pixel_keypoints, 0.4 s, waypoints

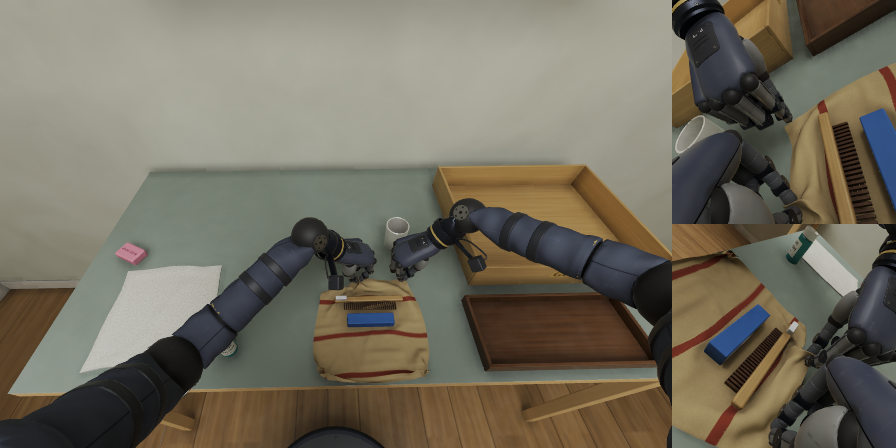R 170 133 722, -2 66 75, -99 10 -11, 0, tips 14 43 124, 17 52 125, 6 43 69, -10 41 62, -21 39 55. L 56 135 721, 2 66 75, -95 26 -20, 0, tips 16 -39 123, 18 -54 124, 7 -45 63, -10 -43 56, -22 -42 51. Base. Head 0 49. Camera 674, 0 -66 -75

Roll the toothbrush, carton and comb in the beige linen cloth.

R574533513569575512558576511t501493500i500506500m500500504r500500502l500500502 L524539516516582513527578515t501485494i502514494m500500500r500501500l500500500 B500500500
